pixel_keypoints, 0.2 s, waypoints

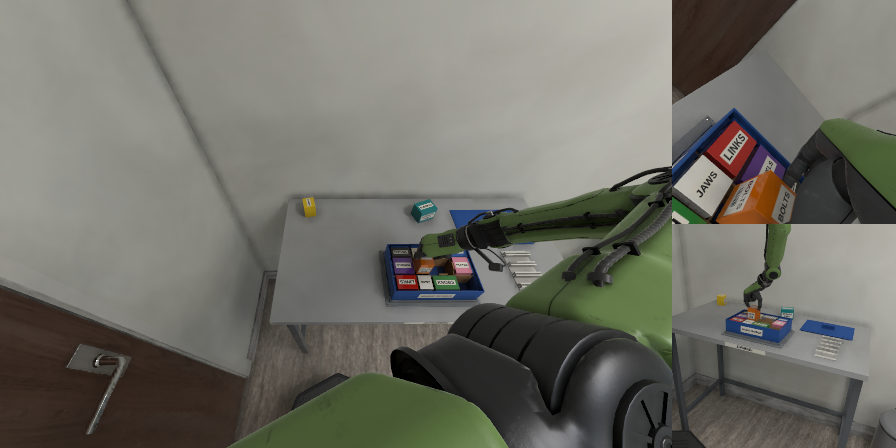R 277 102 742, 1 39 92, -100 -2 1, 22, tips 14 21 125, 15 72 126, 6 44 66, -10 42 59. Base. Head -25 52. Camera 775, 0 -61 -79

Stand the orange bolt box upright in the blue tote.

R603533512592550510584550510t501506499i501494499m500500500r500499500
